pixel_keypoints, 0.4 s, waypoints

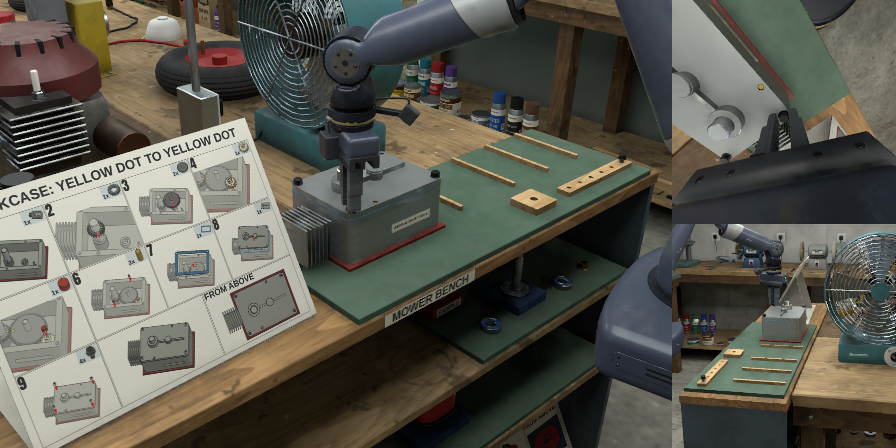R 23 -36 1170, 0 88 47, 32 45 -84, 16. Base. Camera 653, 0 -88 -48

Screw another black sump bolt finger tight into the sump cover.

R514353500508455503521474497 B500500500
